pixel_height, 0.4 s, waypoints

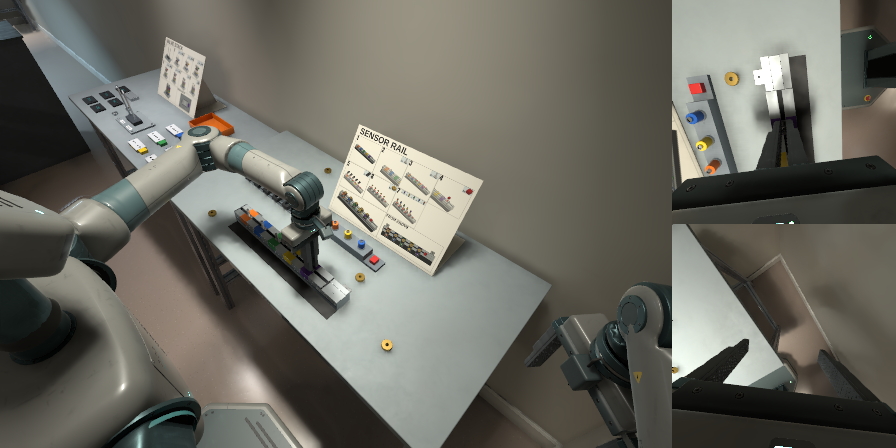R 328 570 166, 0 100 0, 7 0 -100, 128. L -78 745 580, 0 100 0, -71 0 -70, 10. Base. Camera 814, -1 71 70, 100 1 0

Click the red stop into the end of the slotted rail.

R555406244500500500500 L310260080500500500515 B500500500
